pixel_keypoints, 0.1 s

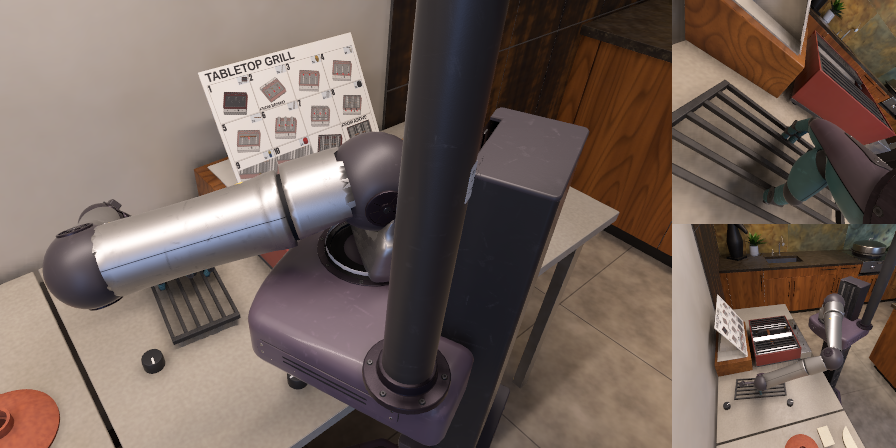R -328 114 1118, 1 76 64, 87 -32 37, 79, tips 15 0 125, 24 94 125, 6 94 126, -10 43 56, -22 42 51. Base. Camera 833, 1 -77 -64

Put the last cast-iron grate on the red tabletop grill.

R335507487328581490367560486t503543495i499477500m500479498r500500500l500500500
